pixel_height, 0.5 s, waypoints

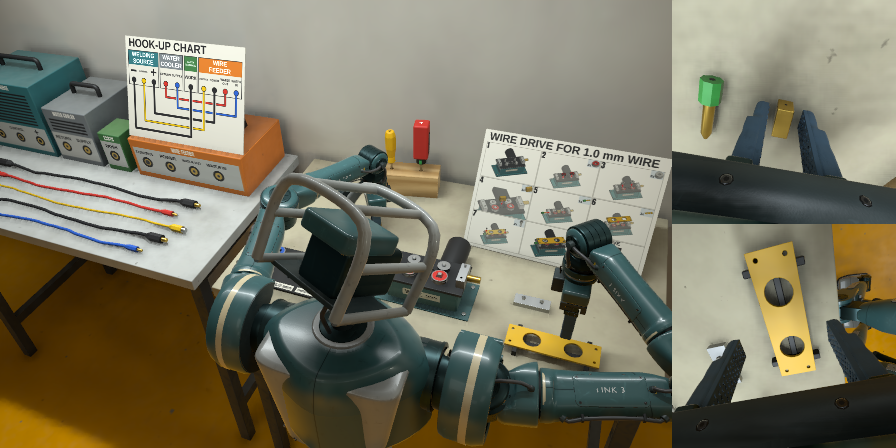R 391 928 790, 0 100 0, -40 0 -91, 77. L 23 1028 1247, 0 100 0, -11 0 99, 29. Base. Camera 1045, -5 63 77, 100 8 0

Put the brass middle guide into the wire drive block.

R568316117 L375222016500500500480 B500500500
